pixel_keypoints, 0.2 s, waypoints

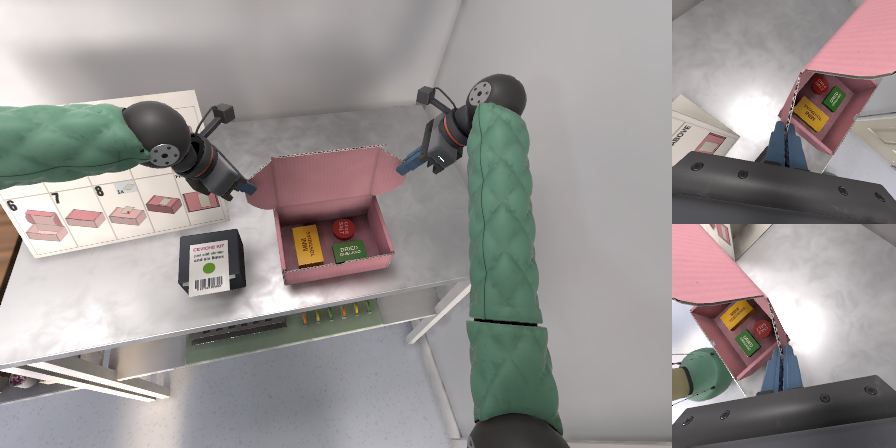R 142 -119 683, -55 36 75, 29 -76 58, 2. L -170 -72 631, 36 23 90, 65 63 -42, 2. Base. Camera 689, 6 -54 -84

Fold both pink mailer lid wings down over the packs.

R609387471562427493565420486 L379427477421455495414450488 B500500500
